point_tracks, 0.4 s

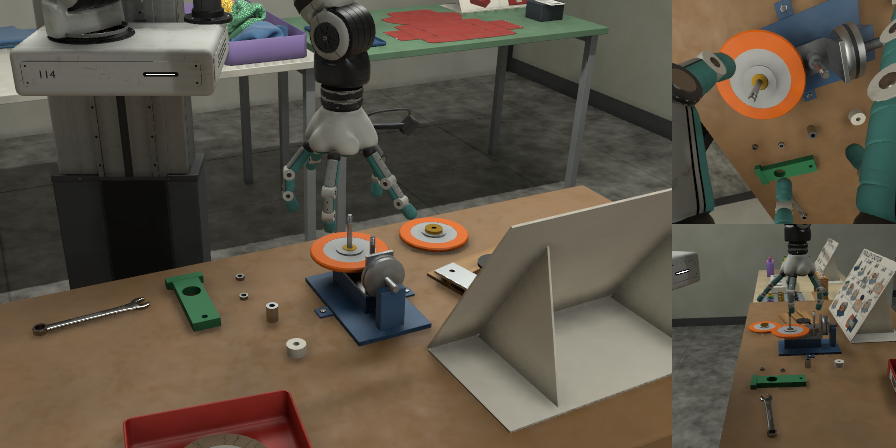R 7 -33 1182, -1 89 45, -75 29 -59, 127, tips 0 -73 147, 109 -35 133, 42 57 147, -41 57 147, -113 -36 129. Camera 664, 1 -89 -45
0: (340.6, 124.0, 1.128)
1: (375.6, 187.5, 1.225)
2: (301.2, 214.7, 1.139)
3: (0.000, -0.073, 0.147)
4: (0.109, -0.035, 0.133)
5: (0.042, 0.057, 0.147)
6: (-0.041, 0.057, 0.147)
7: (-0.113, -0.036, 0.129)

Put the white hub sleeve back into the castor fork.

0: (323.3, 139.7, 1.077)
1: (356.4, 209.0, 1.161)
2: (288.6, 229.8, 1.100)
3: (0.000, -0.061, 0.147)
4: (0.113, -0.036, 0.129)
5: (0.032, 0.043, 0.147)
6: (-0.030, 0.043, 0.147)
